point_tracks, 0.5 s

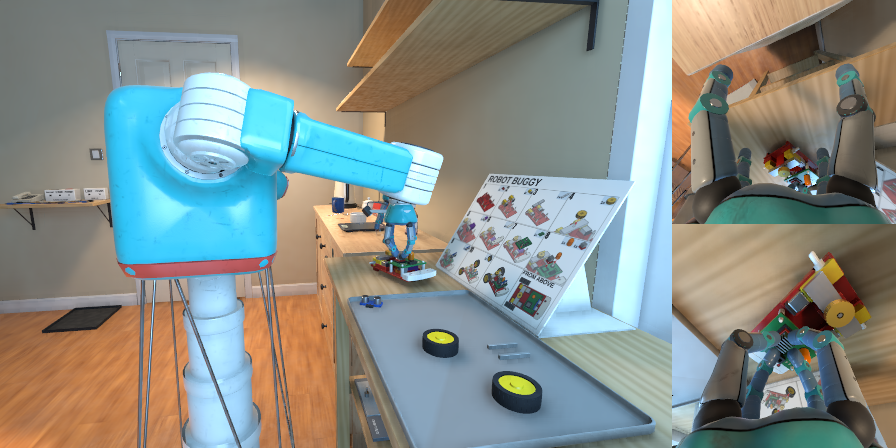R 167 73 905, 2 99 14, 88 -8 46, 16, tips 0 -15 122, 15 0 123, 0 15 122, -16 0 123. L 191 -1 1131, 1 99 17, 85 -10 52, 126, tips 0 73 123, 72 0 123, 0 -73 123, -72 0 123. Base. Camera 1111, -1 -98 -17
0: (399.5, 205.1, 0.888)
1: (393.5, 251.9, 0.897)
2: (404.7, 250.3, 0.914)
3: (0.000, -0.015, 0.122)
4: (0.015, 0.000, 0.123)
5: (0.000, 0.015, 0.122)
6: (-0.016, 0.000, 0.123)
10: (394.5, 185.7, 1.111)
11: (410.4, 220.7, 1.169)
12: (376.1, 225.1, 1.093)
13: (0.000, 0.073, 0.123)
14: (0.072, 0.000, 0.123)
15: (0.000, -0.073, 0.123)
16: (-0.072, 0.000, 0.123)
base: (0.000, 0.000, 0.000)

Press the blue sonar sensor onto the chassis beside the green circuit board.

0: (399.5, 195.7, 0.878)
1: (393.0, 243.3, 0.886)
2: (405.0, 241.7, 0.904)
3: (0.000, -0.016, 0.123)
4: (0.016, 0.000, 0.122)
5: (0.000, 0.016, 0.122)
6: (-0.017, 0.000, 0.123)
16: (-0.073, 0.000, 0.123)
